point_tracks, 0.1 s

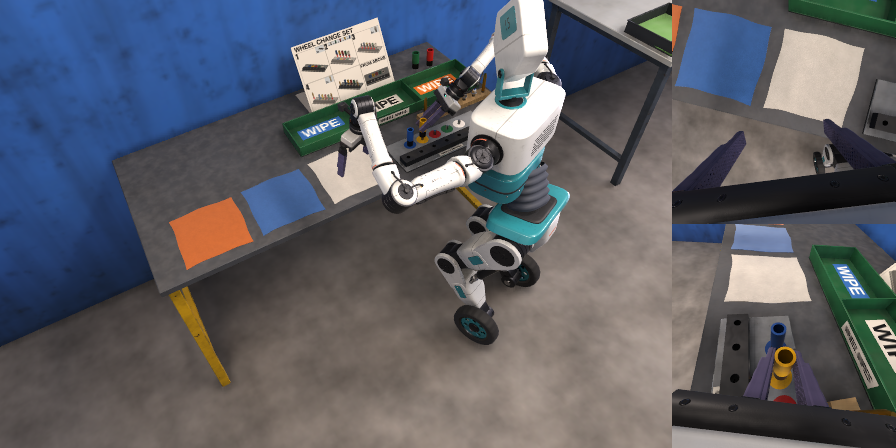R 339 -390 2102, -62 62 48, -23 -73 65, 28. L 62 -216 1826, -7 54 84, 64 -62 46, 128. Base. Camera 2264, -8 -65 -76
0: (442.0, 102.9, 2.045)
1: (422.3, 128.6, 2.087)
2: (418.3, 121.2, 2.118)
10: (356.6, 136.7, 1.726)
11: (366.0, 148.5, 1.860)
12: (339.1, 172.6, 1.793)
base: (0.000, 0.000, 0.000)

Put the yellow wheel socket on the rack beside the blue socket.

0: (441.9, 104.0, 2.049)
1: (421.0, 127.4, 2.100)
2: (419.3, 124.4, 2.113)
10: (356.6, 136.7, 1.726)
11: (366.1, 148.5, 1.860)
12: (339.2, 172.6, 1.793)
